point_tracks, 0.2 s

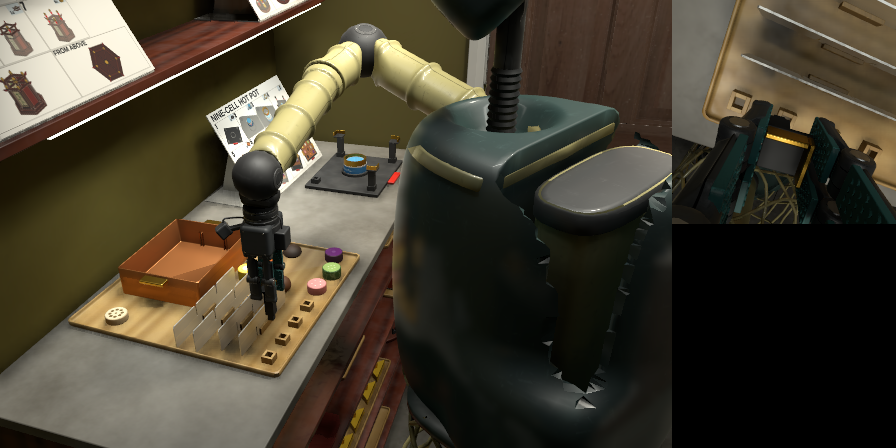R -131 119 1239, 3 88 47, 27 -46 84, 29. Base. Camera 828, -3 -88 -47
0: (261.5, 230.2, 1.182)
1: (261.7, 292.4, 1.219)
2: (271.0, 278.4, 1.260)
base: (0.000, 0.000, 0.000)

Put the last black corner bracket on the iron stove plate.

0: (266.6, 214.5, 1.225)
1: (268.8, 273.8, 1.265)
2: (274.0, 263.2, 1.299)
